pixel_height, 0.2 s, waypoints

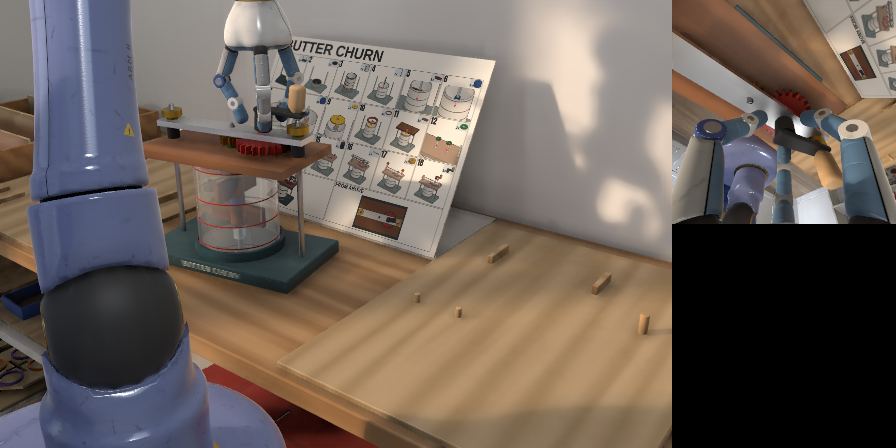R -102 256 974, 1 100 -3, 93 -2 -36, 44, tips 0 -30 146, 26 15 146, -26 15 147. Base. Camera 475, -1 39 92, 100 1 0

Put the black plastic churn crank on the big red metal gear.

R261104233501499500506t500496500i504502500m497502500 B500500500
